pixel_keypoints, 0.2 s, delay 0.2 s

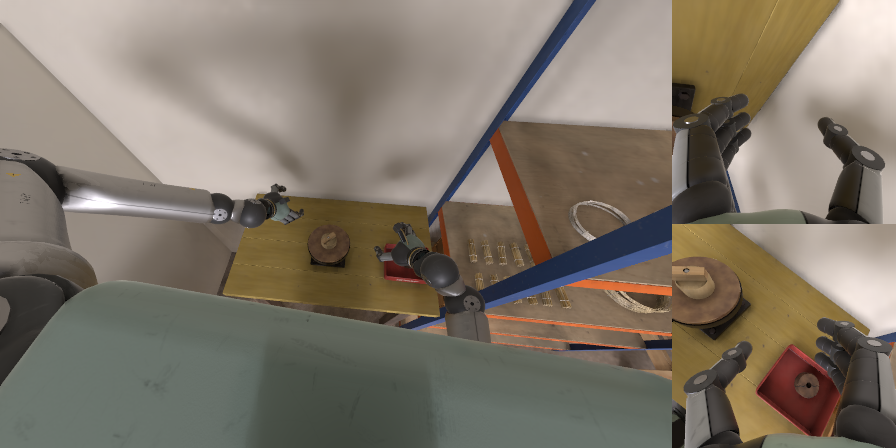R 172 53 714, -24 -22 95, 81 -58 7, 75, tips 0 -47 145, 23 45 147, 0 45 147, -23 45 146. L -168 -79 806, 23 -22 95, -45 -89 -10, 80, tips 0 50 145, 23 -48 146, 0 -47 147, -23 -48 147. Base. Camera 810, 0 -50 -86

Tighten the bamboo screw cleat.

done
